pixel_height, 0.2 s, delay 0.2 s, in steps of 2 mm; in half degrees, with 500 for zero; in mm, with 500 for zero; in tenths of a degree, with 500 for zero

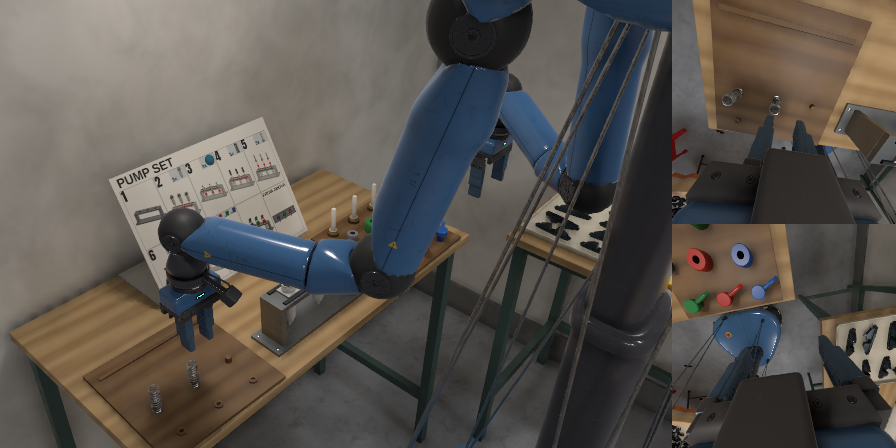R 364 728 1282, 0 100 0, 65 0 76, 94. L -224 793 830, 0 100 1, 66 -1 75, 30. Base. Camera 1710, 1 55 83, 100 -2 0

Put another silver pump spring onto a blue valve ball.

R485182491 L190357438500500501500 B500500500
